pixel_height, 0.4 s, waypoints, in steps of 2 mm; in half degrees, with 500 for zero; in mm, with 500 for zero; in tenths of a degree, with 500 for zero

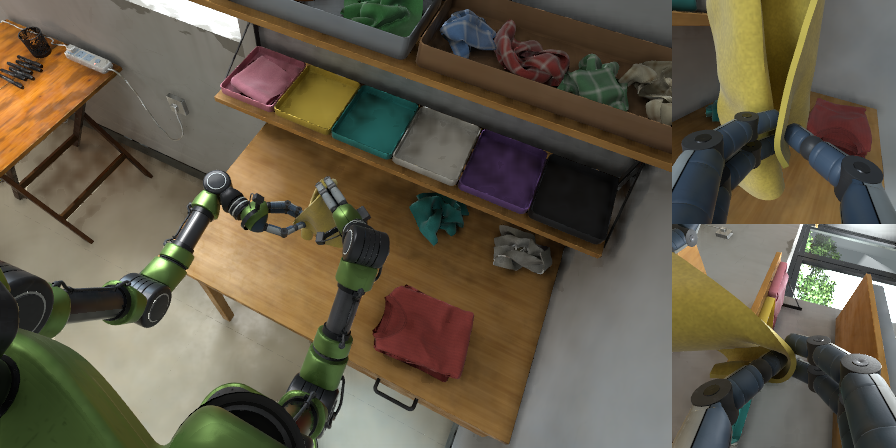R -13 830 583, -45 10 89, -32 -95 -6, 0, tips 0 -5 146, 12 9 148, -12 9 148. L -84 985 580, 98 17 -4, -4 -1 -100, 0, tips 0 8 146, 12 -10 147, -12 -8 148. Base. Camera 2017, 1 86 50, 100 -1 0

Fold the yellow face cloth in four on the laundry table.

R325186593t500519490i500486494m500486494 L299221516500500500499t500497500i500508500m500504499 B500500500
